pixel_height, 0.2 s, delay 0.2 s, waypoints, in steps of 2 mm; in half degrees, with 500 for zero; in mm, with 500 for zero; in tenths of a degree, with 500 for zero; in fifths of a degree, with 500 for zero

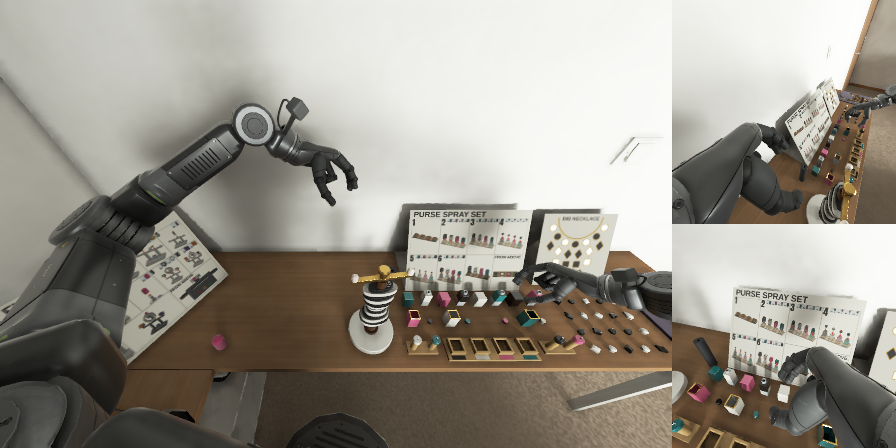R 513 535 335, -57 82 1, 3 0 100, 41, tips 14 19 124, 24 75 125, 6 74 125, -10 41 66, -22 40 59. L 13 282 427, 45 83 -34, -60 0 -80, 61, tips 15 -9 124, 24 -84 125, 7 -85 125, -10 -40 66, -22 -39 59. Base. Head 15 42. Camera 1498, 0 66 75, 100 0 0

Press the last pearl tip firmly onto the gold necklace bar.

R525289482500500500501t499500500m500501500r500500500l500500499 L339189610499500499499t500500500i500500500m500500500r500500500l500500501 B500500500 E501500
